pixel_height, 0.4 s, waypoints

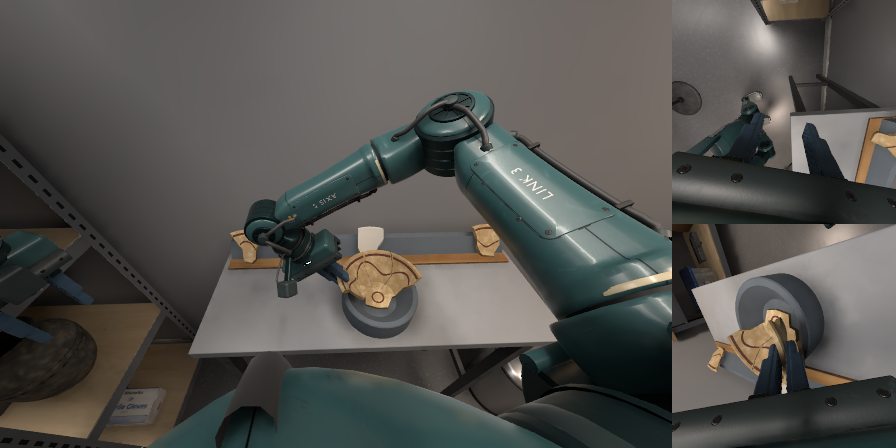R 11 412 284, 61 79 3, -79 61 -6, 7. L -406 322 155, 1 100 0, 25 0 97, 47. Base. Head -15 42. Camera 534, 0 67 74, 100 0 0

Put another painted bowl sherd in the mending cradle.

R340283095499501499493 L060314212 B500500500 E500499
